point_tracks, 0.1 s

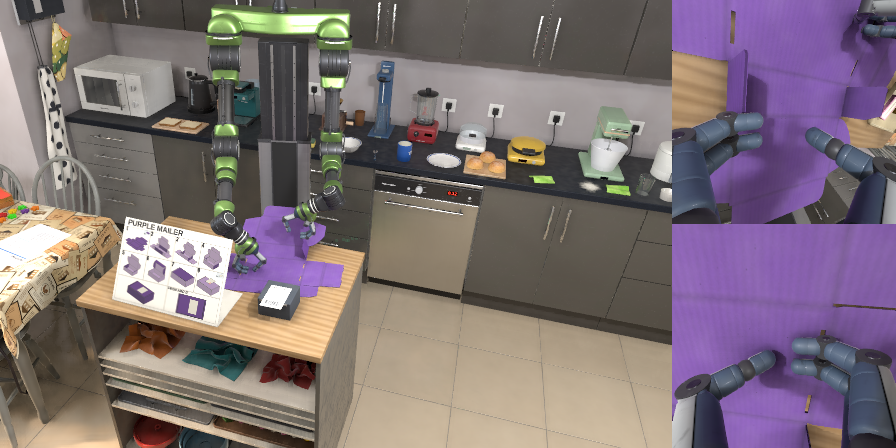R -334 187 2065, 5 87 49, -100 6 -1, 15, tips 0 -17 129, 12 16 130, -12 14 130. L -167 43 2141, -42 76 50, -91 -35 -24, 41, tips 0 30 129, 12 -28 130, -12 -29 131. Base. Camera 1249, 4 -85 -52
0: (245.5, 244.7, 2.006)
1: (254.0, 270.5, 2.065)
2: (245.0, 271.1, 2.065)
3: (0.000, -0.017, 0.129)
4: (0.012, 0.016, 0.130)
5: (-0.012, 0.014, 0.130)
10: (305.4, 210.9, 2.080)
11: (286.7, 231.0, 2.133)
12: (300.7, 236.2, 2.148)
13: (0.000, 0.030, 0.129)
14: (0.012, -0.028, 0.130)
15: (-0.012, -0.029, 0.131)
base: (0.000, 0.000, 0.000)

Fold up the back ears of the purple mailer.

0: (245.2, 247.6, 2.021)
1: (256.9, 272.7, 2.082)
2: (241.9, 273.8, 2.081)
3: (0.000, -0.026, 0.134)
4: (0.012, 0.029, 0.137)
5: (-0.012, 0.031, 0.139)
10: (304.5, 218.1, 2.042)
11: (285.5, 237.2, 2.101)
12: (299.9, 242.3, 2.117)
13: (0.000, 0.030, 0.130)
14: (0.012, -0.030, 0.131)
15: (-0.012, -0.028, 0.131)
